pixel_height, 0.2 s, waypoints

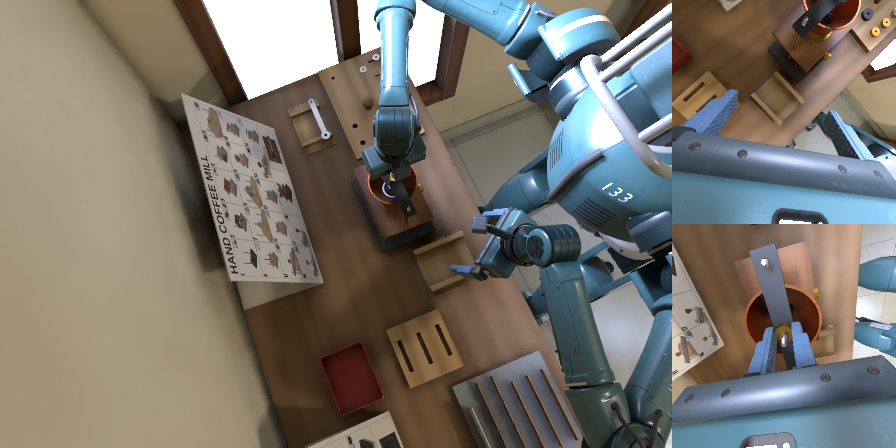R 25 1039 436, 0 100 -1, 93 0 37, 21. L 168 1003 279, -41 87 27, 55 0 84, 110. Base. Camera 1241, -8 95 31, 100 9 0

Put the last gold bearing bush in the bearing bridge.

R392174200500500500488 L473242238 B500500500
